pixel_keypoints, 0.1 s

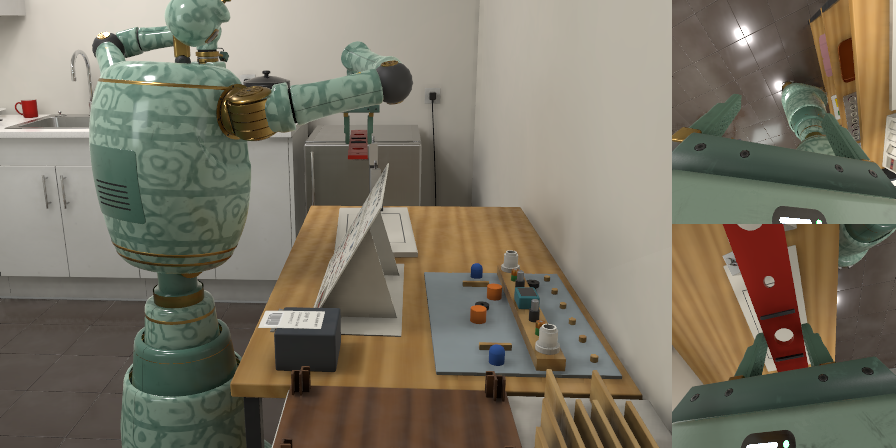R 61 -228 1867, 1 96 28, -100 -1 4, 48. L -381 -370 2113, 2 96 28, 77 17 -62, 110. Base. Camera 609, -2 -96 -28

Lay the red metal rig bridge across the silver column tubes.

R526303515537369516516369515 L372258500 B500500500
